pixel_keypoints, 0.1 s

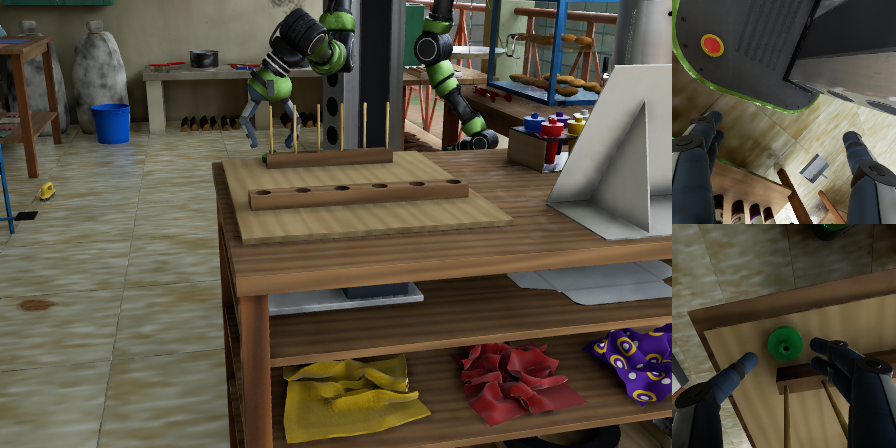R -139 -180 1472, 0 94 33, 99 -4 11, 57, tips 0 -38 146, 12 36 147, -12 36 147. L 346 -126 2331, -34 78 52, -76 -56 34, 126, tips 0 75 145, 12 -74 147, -12 -74 146. Base. Camera 1179, 1 -94 -33

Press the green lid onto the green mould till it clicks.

R433293501415377501454376501t500500500i500500500m500500500 L615400500583426500617461500t500500500i500500500m500500500 B500500500
